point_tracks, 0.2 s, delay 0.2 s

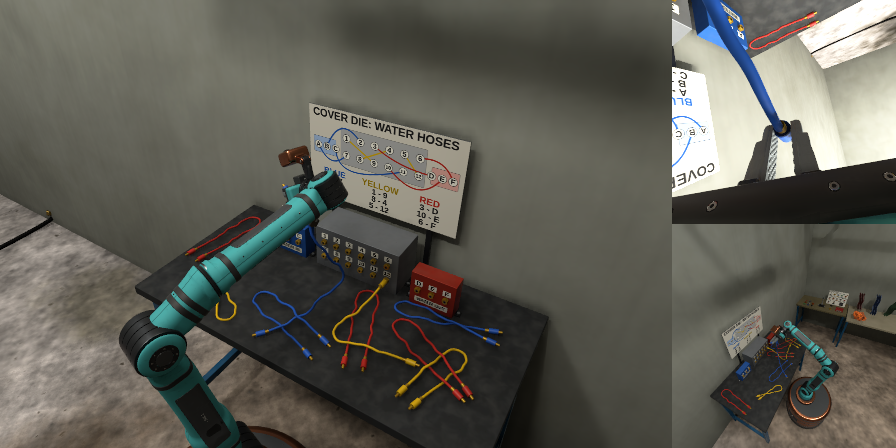R -136 -96 1481, -52 -5 85, -82 33 -48, 17. Base. Camera 1220, 0 -82 -57
0: (307.9, 189.8, 1.379)
1: (294.0, 188.3, 1.490)
2: (283.3, 192.0, 1.473)
base: (0.000, 0.000, 0.000)

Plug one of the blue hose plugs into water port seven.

0: (310.2, 155.8, 1.324)
1: (304.7, 150.6, 1.439)
2: (297.9, 151.5, 1.434)
